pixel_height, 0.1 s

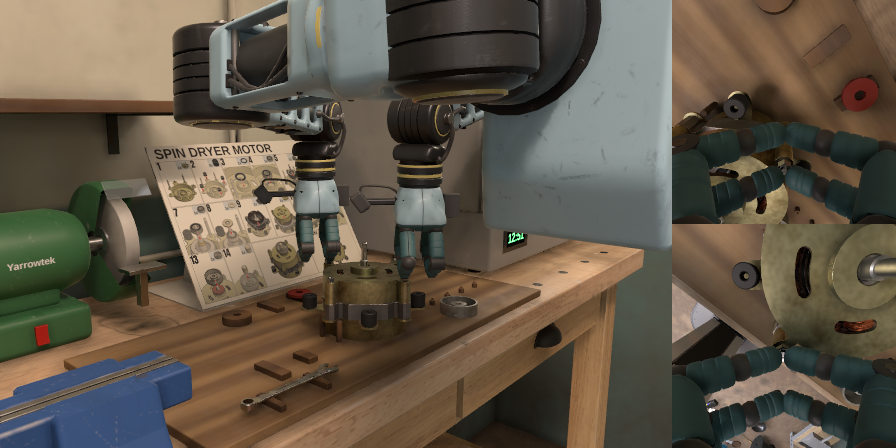R 110 226 789, 0 100 0, 1 0 100, 0, tips 19 -9 109, 19 8 109, -19 5 108, -19 -6 108. L -29 226 883, 1 100 0, -15 0 99, 0, tips 19 7 109, 19 -6 109, -19 -8 109, -19 9 109. Base. Camera 318, 0 18 98, 100 0 0

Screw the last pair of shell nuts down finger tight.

R415285091500572501499t500506496i500491493m500493495r500507495 L318264092501574501500t500498500i500502499m500502499r500497499 B500500500
